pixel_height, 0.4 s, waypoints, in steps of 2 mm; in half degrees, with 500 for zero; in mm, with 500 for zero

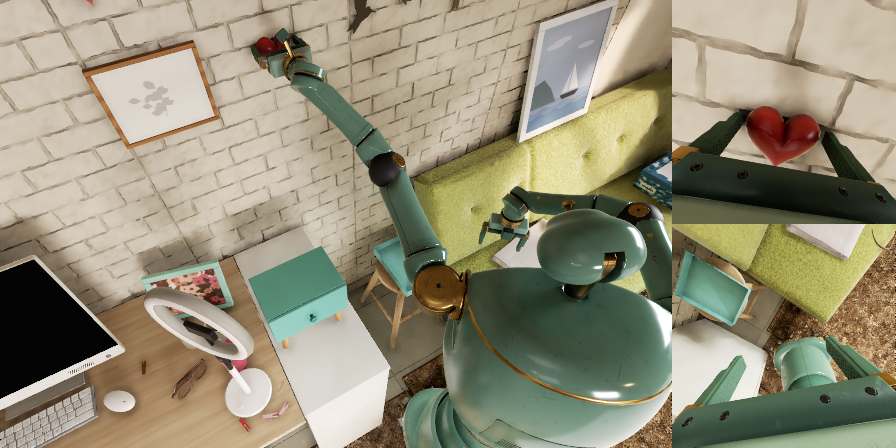R 491 1072 788, 0 100 0, 96 0 -29, 110. L -193 487 1049, -47 0 88, 88 0 47, 110. Camera 1600, -4 76 64, 100 6 0

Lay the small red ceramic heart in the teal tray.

R499243264 L274045556500500500460
